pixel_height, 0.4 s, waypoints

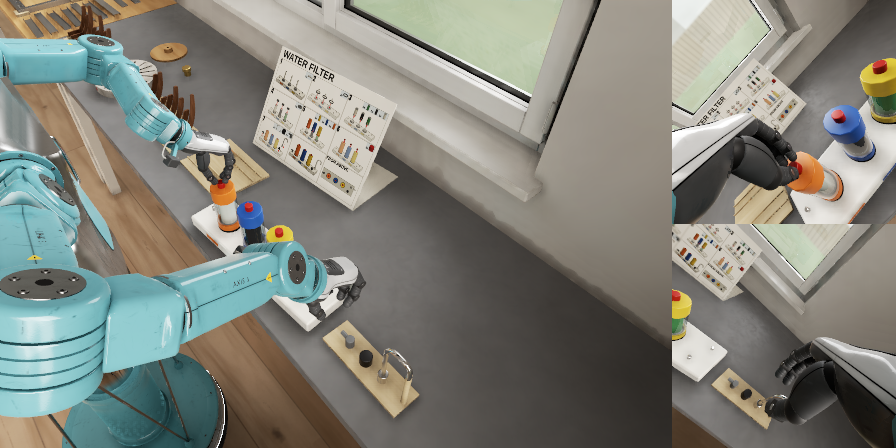R -6 683 457, 0 100 0, 78 0 63, 33, tips 15 23 124, 24 71 125, 6 71 126. L -268 755 852, 0 100 0, -83 0 -56, 7, tips 15 -36 125, 24 -56 126, 6 -58 126. Base. Camera 948, 0 73 68, 100 0 0

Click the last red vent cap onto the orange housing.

R332304265500500500501t500500500i500501500m500501500 L218178189500500500493t500493500i499506500m500504499 B500500500
